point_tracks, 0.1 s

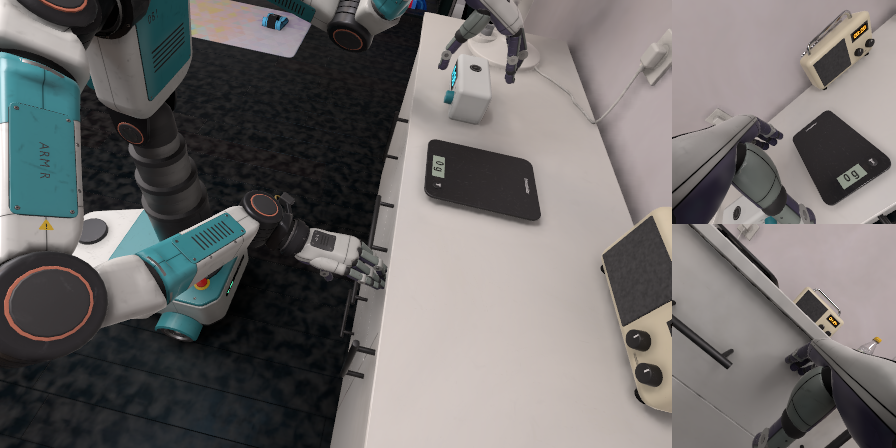R 37 94 717, 37 65 66, 91 -12 -39, 93, tips 15 -10 122, 21 103 119, 4 102 123, -12 103 121, -28 101 99. L 241 -262 640, -11 61 79, -97 -23 4, 93, tips 15 10 122, 21 -103 119, 4 -105 123, -13 -106 119, -28 -101 98. Camera 738, 11 -61 -79
0: (330.8, 232.2, 0.638)
1: (327.8, 274.4, 0.739)
2: (383.3, 270.4, 0.695)
3: (0.015, -0.010, 0.122)
4: (0.021, 0.103, 0.119)
5: (0.004, 0.102, 0.123)
6: (-0.012, 0.103, 0.121)
7: (-0.028, 0.101, 0.099)
10: (511.0, -8.8, 0.546)
11: (444.2, 61.2, 0.642)
12: (510.1, 75.5, 0.638)
13: (0.015, 0.010, 0.122)
14: (0.021, -0.103, 0.119)
15: (0.004, -0.105, 0.123)
16: (-0.013, -0.106, 0.119)
17: (-0.028, -0.101, 0.098)

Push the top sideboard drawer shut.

0: (325.3, 230.5, 0.637)
1: (322.1, 272.7, 0.738)
2: (377.5, 268.8, 0.695)
5: (0.004, 0.108, 0.123)
6: (-0.012, 0.112, 0.117)
7: (-0.028, 0.101, 0.098)
10: (511.6, -8.1, 0.546)
11: (444.8, 61.7, 0.643)
12: (510.6, 76.0, 0.638)
